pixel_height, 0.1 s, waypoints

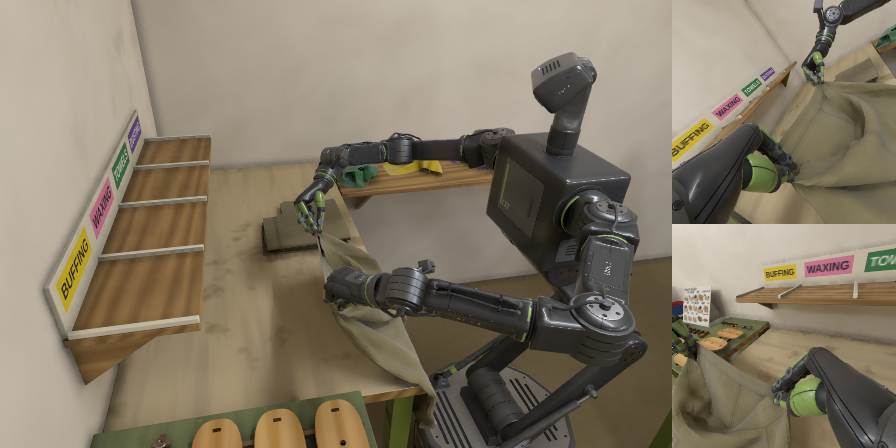R -50 652 1052, 22 71 -67, -93 -6 -37, 0, tips 15 39 126, 24 48 125, 7 52 128, -10 43 56, -22 42 51. L 13 652 754, -26 93 26, 67 37 -65, 0, tips 14 -42 124, 24 -47 125, 6 -49 125, -10 -43 56, -22 -42 51. Base. Camera 844, 0 52 85, 100 -1 0

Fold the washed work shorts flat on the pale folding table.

R303235172501501500501t506543476i493481490m496476485r500500500l501499501 L324312174500499501500t506461477i492519490m498518488r500500500l501501500 B501500500
